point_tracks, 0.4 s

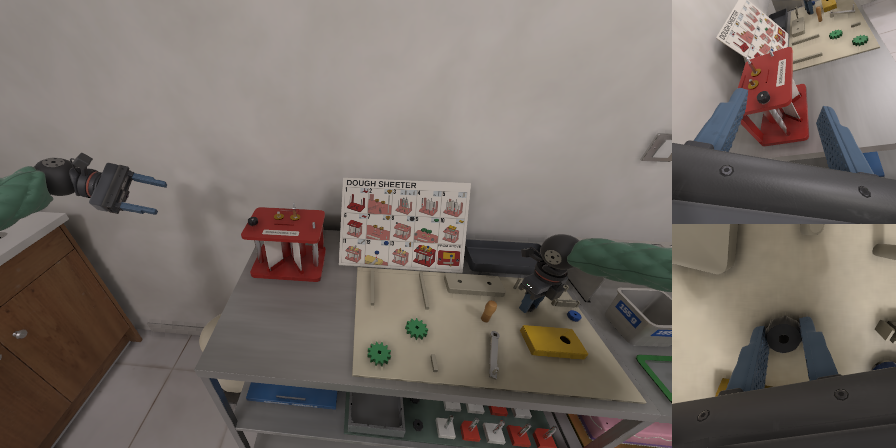R 564 238 839, 0 81 59, 93 -21 30, 30. L -453 -68 725, 95 20 24, -11 93 -35, 65. Base. Camera 1569, 0 -81 -59
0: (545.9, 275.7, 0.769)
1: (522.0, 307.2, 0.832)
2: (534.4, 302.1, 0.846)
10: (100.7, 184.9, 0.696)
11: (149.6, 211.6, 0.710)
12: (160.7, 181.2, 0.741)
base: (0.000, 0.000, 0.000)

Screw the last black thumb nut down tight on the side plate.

0: (544.8, 258.0, 0.740)
1: (524.3, 290.8, 0.806)
2: (528.9, 288.3, 0.814)
10: (100.7, 184.9, 0.696)
11: (149.6, 211.6, 0.710)
12: (160.7, 181.2, 0.740)
